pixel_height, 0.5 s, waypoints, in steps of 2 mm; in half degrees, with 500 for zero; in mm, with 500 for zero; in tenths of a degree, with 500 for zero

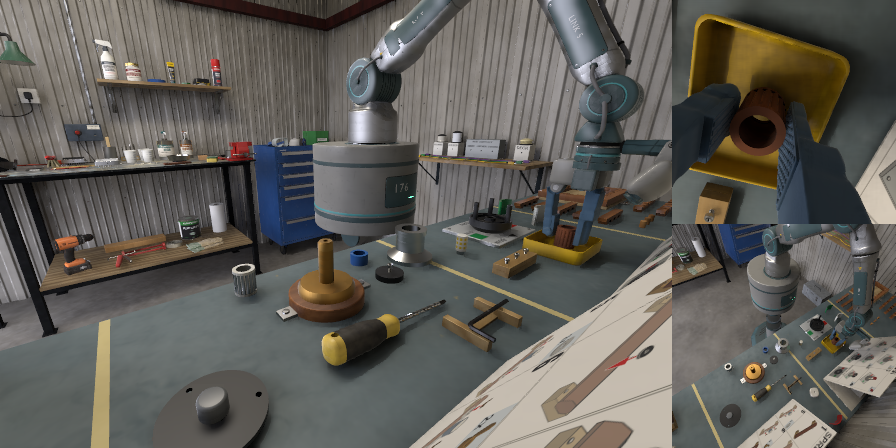R 466 208 549, -1 100 0, 58 1 -81, 33. Base. Camera 1103, 0 30 95, 100 1 0

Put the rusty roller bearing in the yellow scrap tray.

R575240444500500499515 B500501500
